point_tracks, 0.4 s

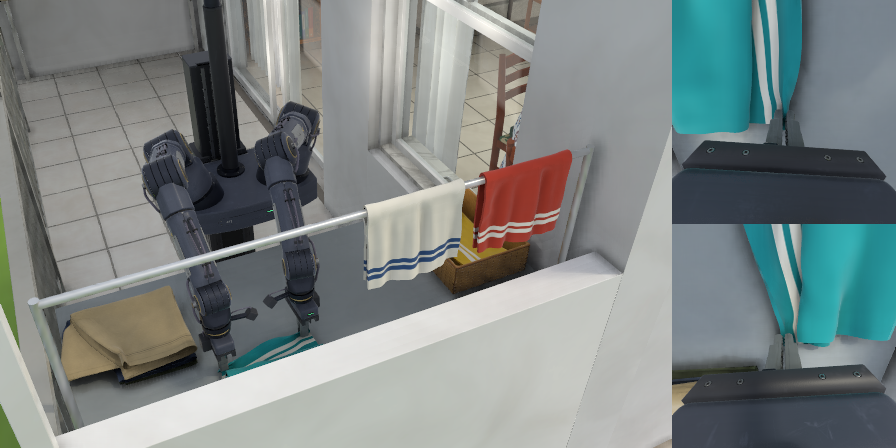R -282 350 1721, 1 80 60, 44 53 -72, 3. L -86 279 1810, 1 81 59, -44 -52 73, 4. Base. Camera 2143, 0 -80 -60
0: (216.6, 329.0, 1.649)
1: (220.6, 360.2, 1.729)
2: (223.5, 366.4, 1.712)
10: (300.1, 295.4, 1.739)
11: (300.3, 326.6, 1.819)
12: (304.0, 332.5, 1.801)
base: (0.000, 0.000, 0.000)

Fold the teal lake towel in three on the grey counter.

0: (214.7, 317.3, 1.634)
1: (218.9, 350.3, 1.712)
2: (222.0, 356.6, 1.694)
10: (299.4, 285.7, 1.720)
11: (300.6, 319.3, 1.795)
12: (303.9, 324.2, 1.779)
base: (0.000, 0.000, -0.001)
